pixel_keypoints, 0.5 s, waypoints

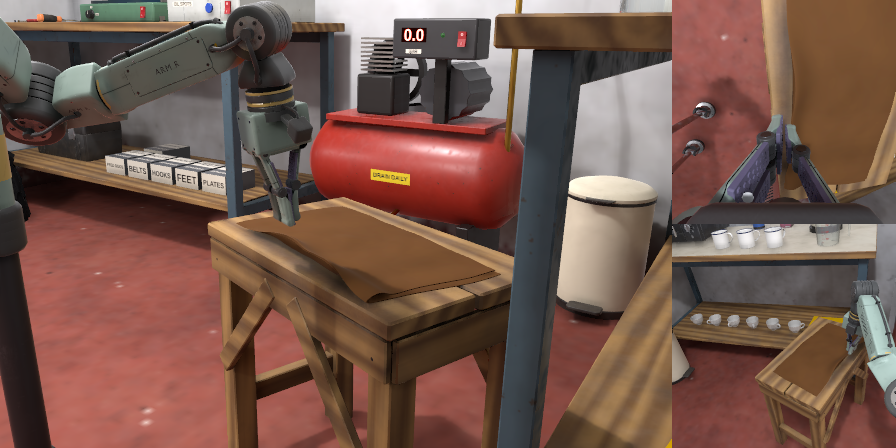R -68 -20 903, 12 92 37, 84 -29 46, 3. Camera 808, 0 -96 -30

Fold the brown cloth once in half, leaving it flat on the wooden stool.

R448375520443505511482485530
